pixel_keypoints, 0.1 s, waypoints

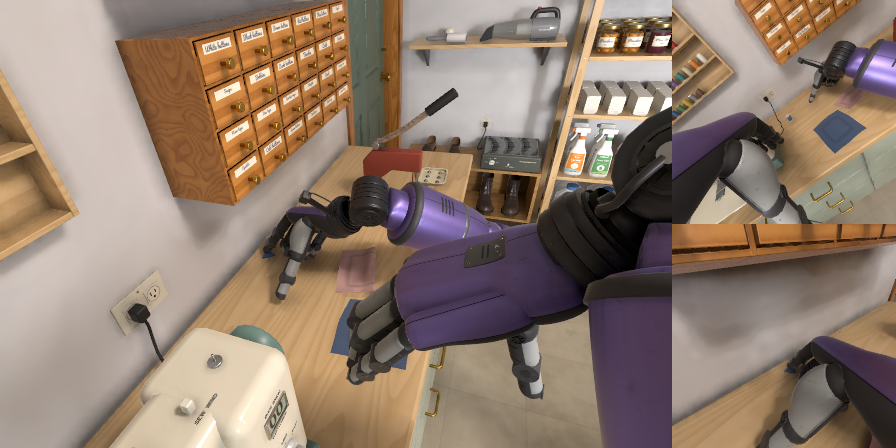R -159 113 981, -54 80 24, -32 -46 83, 123, tips 26 -18 216, 27 185 216, 10 76 130, -17 70 116, -37 68 104. L 146 179 492, 8 83 56, 93 14 -35, 168, tips 26 19 216, 37 -182 218, 7 -183 219, -22 -184 213, -49 -181 180. Camera 1538, -8 -83 -56

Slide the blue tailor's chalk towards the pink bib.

R474512485464593478443554467t500500500i499498501m500500500r500500500l500500499 L618603500
